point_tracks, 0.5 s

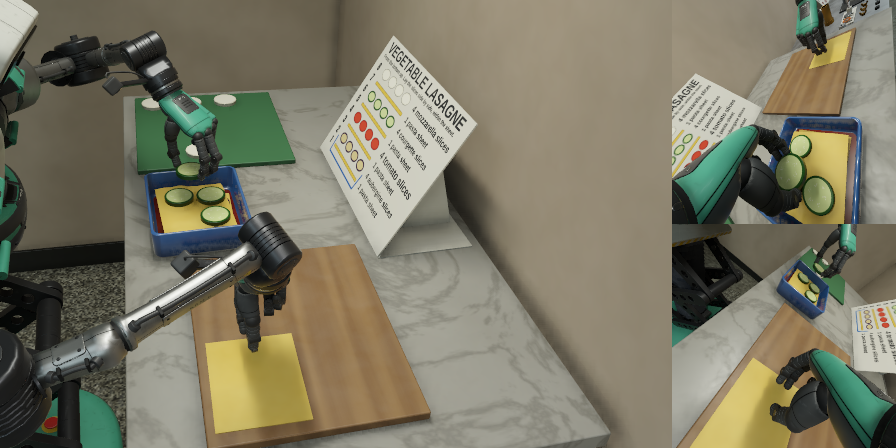R -122 158 987, -2 90 43, -23 -42 88, 27, tips 15 25 125, 24 68 125, 6 68 125, -10 41 66, -21 39 60. L -269 -107 1275, -6 82 57, -87 -32 37, 48, tips 15 -14 124, 24 -77 125, 6 -76 125, -10 -41 60, -22 -40 55. Base. Camera 771, 6 -82 -57
0: (247.9, 259.4, 0.936)
1: (252.5, 342.0, 0.967)
2: (248.4, 323.4, 1.008)
3: (0.015, 0.025, 0.125)
4: (0.024, 0.068, 0.125)
5: (0.006, 0.068, 0.125)
6: (-0.010, 0.041, 0.066)
7: (-0.021, 0.039, 0.060)
10: (186.3, 106.8, 1.206)
11: (176.1, 160.4, 1.287)
12: (205.1, 171.0, 1.262)
13: (0.015, -0.014, 0.124)
14: (0.024, -0.077, 0.125)
15: (0.006, -0.076, 0.125)
16: (-0.010, -0.041, 0.060)
17: (-0.022, -0.040, 0.055)
base: (0.000, 0.000, 0.000)

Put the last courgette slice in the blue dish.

0: (248.1, 259.6, 0.936)
1: (252.6, 342.1, 0.967)
2: (248.5, 323.7, 1.008)
3: (0.015, 0.026, 0.125)
6: (-0.010, 0.041, 0.065)
7: (-0.021, 0.039, 0.059)
10: (174.3, 144.2, 1.176)
11: (168.2, 197.9, 1.255)
12: (190.3, 207.6, 1.233)
13: (0.015, -0.018, 0.125)
14: (0.024, -0.074, 0.124)
15: (0.006, -0.074, 0.124)
17: (-0.021, -0.040, 0.054)
